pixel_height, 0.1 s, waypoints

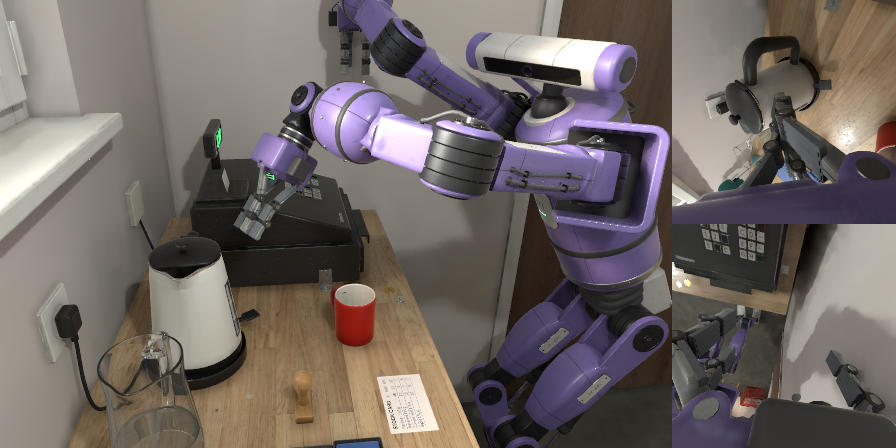R 41 210 1417, 0 100 0, -10 0 99, 128. L -159 397 841, -48 79 -38, 61 61 50, 0. Camera 628, 0 43 91, 100 0 0

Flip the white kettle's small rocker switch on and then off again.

R350070418500500500501 L251245187497502505501
